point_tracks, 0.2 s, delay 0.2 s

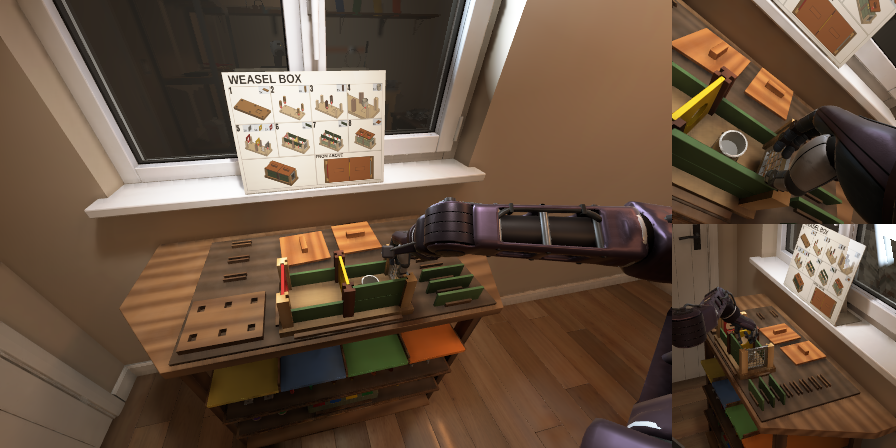R 132 91 497, -2 80 60, -7 -60 80, 21, tips 13 23 105, 20 56 106, 6 56 106, -8 34 55, -18 33 50. Base. Head -12 36. Camera 509, 0 -81 -59
0: (408.1, 219.9, 0.426)
1: (399.4, 272.8, 0.481)
2: (393.9, 258.5, 0.514)
3: (0.013, 0.023, 0.105)
4: (0.020, 0.056, 0.106)
5: (0.006, 0.056, 0.106)
6: (-0.008, 0.034, 0.055)
7: (-0.018, 0.033, 0.050)
base: (0.000, 0.000, 0.000)
head: (-0.214, 0.630)

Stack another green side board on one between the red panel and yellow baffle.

0: (444.8, 209.0, 0.471)
1: (434.6, 258.6, 0.526)
2: (426.2, 246.5, 0.558)
3: (0.013, 0.022, 0.105)
5: (0.006, 0.057, 0.106)
